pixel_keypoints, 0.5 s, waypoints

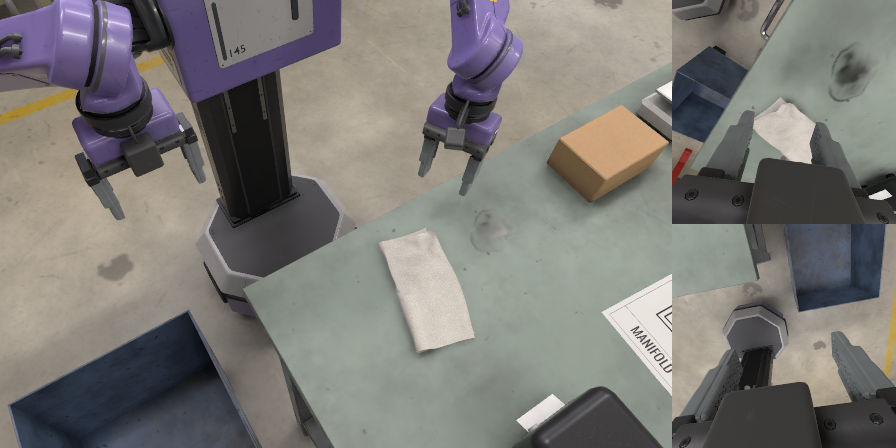R -218 -45 637, 0 54 84, -85 44 -28, 94. L 173 -76 823, -9 68 72, 84 44 -31, 60. Camera 1665, 0 -54 -84

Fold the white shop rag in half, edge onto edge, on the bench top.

done
